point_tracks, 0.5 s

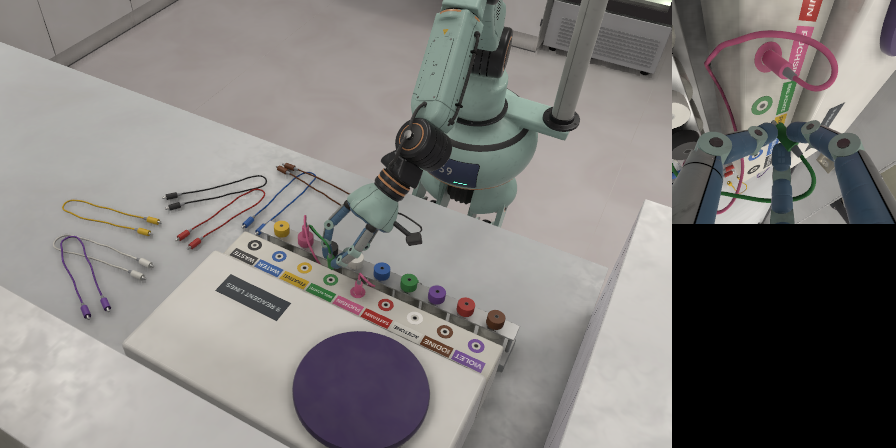R -1 58 1162, -60 77 24, -58 -20 -79, 12, tips 0 -16 147, 12 4 147, -12 4 147. Base. Camera 1027, 1 -71 -70
0: (375.5, 203.7, 1.133)
1: (339.6, 257.0, 1.174)
2: (329.4, 254.2, 1.149)
3: (0.000, -0.016, 0.147)
4: (0.012, 0.004, 0.147)
5: (-0.012, 0.004, 0.147)
base: (0.000, 0.000, 0.000)

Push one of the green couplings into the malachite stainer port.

0: (374.7, 212.3, 1.143)
1: (336.4, 263.6, 1.180)
2: (330.2, 262.1, 1.164)
3: (0.000, -0.015, 0.146)
4: (0.001, 0.003, 0.143)
5: (-0.002, 0.003, 0.143)
